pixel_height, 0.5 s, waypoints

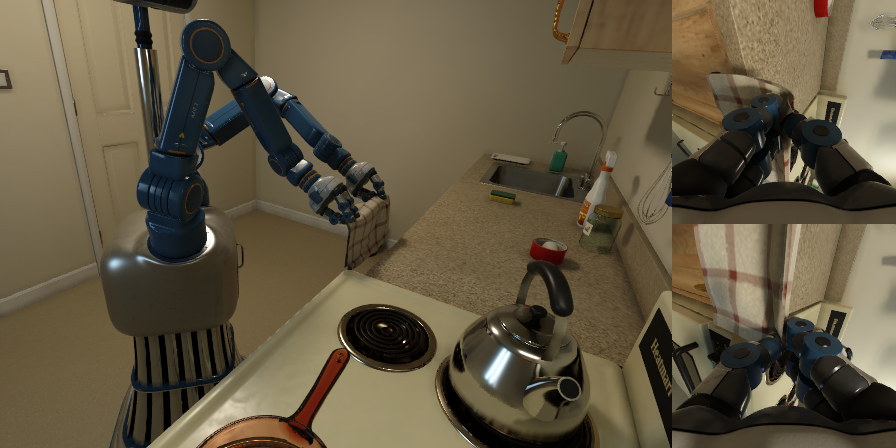R 57 352 862, 77 53 -35, 48 -85 -22, 0, tips 0 -8 116, 18 7 119, -17 8 120. L 155 352 1038, 75 50 -44, 43 -87 -25, 0, tips 0 6 116, 17 -9 120, -18 -9 120. Camera 471, 3 40 92, 100 -8 0

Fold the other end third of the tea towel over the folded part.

R346215118500499500500t500510493i497494497m501492496 L378195118500500500501t500491493i498508495m502509495
